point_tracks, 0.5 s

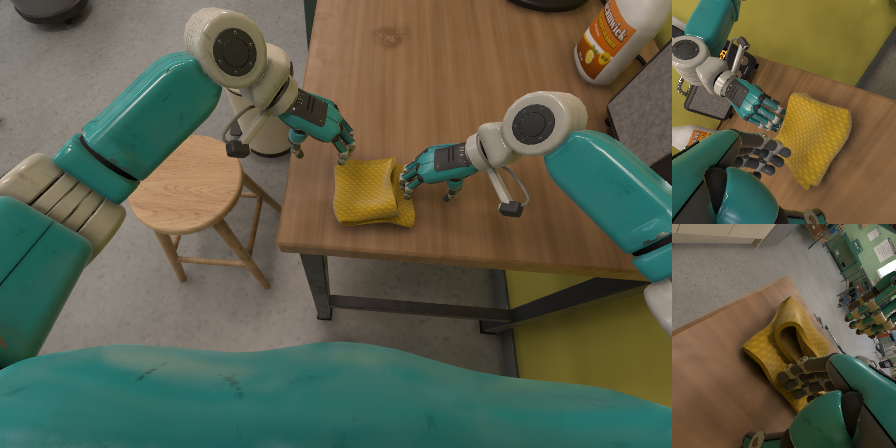R 126 -40 454, 3 41 91, -99 -12 8, 42, tips 10 5 82, 14 57 83, 2 58 83, -8 57 80, -18 58 72. L -19 -86 417, 1 35 94, -99 -11 5, 43, tips 10 -4 82, 14 -57 83, 3 -57 83, -8 -57 80, -19 -58 72. Camera 415, 0 -41 -91
0: (453.3, 137.4, 0.345)
1: (450.4, 196.3, 0.452)
2: (404.2, 191.2, 0.457)
3: (0.010, 0.005, 0.082)
4: (0.014, 0.057, 0.083)
5: (0.002, 0.058, 0.083)
6: (-0.008, 0.057, 0.080)
7: (-0.018, 0.058, 0.072)
10: (313.1, 83.0, 0.305)
11: (295.1, 151.9, 0.418)
12: (344.5, 157.0, 0.415)
13: (0.010, -0.004, 0.082)
14: (0.014, -0.057, 0.083)
15: (0.003, -0.057, 0.083)
16: (-0.008, -0.057, 0.080)
17: (-0.019, -0.058, 0.072)

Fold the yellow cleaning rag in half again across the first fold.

0: (499.3, 148.6, 0.313)
1: (471.7, 213.7, 0.420)
2: (426.6, 192.5, 0.427)
5: (0.002, 0.057, 0.083)
10: (313.2, 83.3, 0.304)
11: (295.1, 152.1, 0.418)
12: (344.6, 157.3, 0.415)
14: (0.014, -0.058, 0.083)
15: (0.003, -0.058, 0.083)
17: (-0.019, -0.059, 0.072)
